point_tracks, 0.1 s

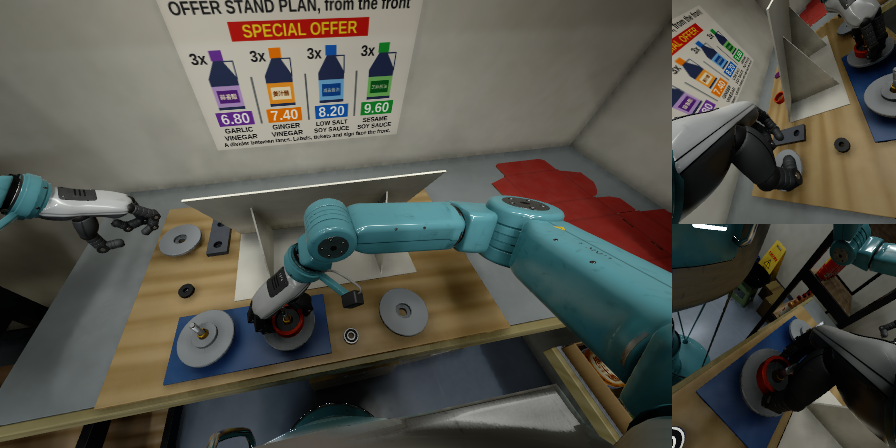R -93 176 455, 5 65 76, -94 29 -19, 53, tips 14 10 124, 21 79 125, 4 77 125. L -382 31 466, 0 66 75, -77 48 -42, 17, tips 17 -25 107, 17 -69 108, 6 -43 74. Base. Camera 526, 0 -66 -75
0: (269.1, 288.7, 0.364)
1: (304.2, 310.6, 0.461)
2: (266.0, 324.7, 0.448)
3: (0.014, 0.010, 0.124)
4: (0.021, 0.079, 0.125)
5: (0.004, 0.077, 0.125)
10: (87.6, 191.9, 0.376)
11: (124.5, 244.1, 0.459)
12: (145.8, 234.3, 0.474)
13: (0.017, -0.025, 0.107)
14: (0.017, -0.069, 0.108)
15: (0.006, -0.043, 0.074)
base: (0.000, 0.000, 0.000)

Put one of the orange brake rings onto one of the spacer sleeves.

0: (269.0, 288.5, 0.363)
1: (305.1, 310.1, 0.461)
2: (264.9, 325.0, 0.447)
3: (0.014, 0.009, 0.124)
4: (0.021, 0.081, 0.125)
5: (0.004, 0.080, 0.125)
15: (0.006, -0.043, 0.073)
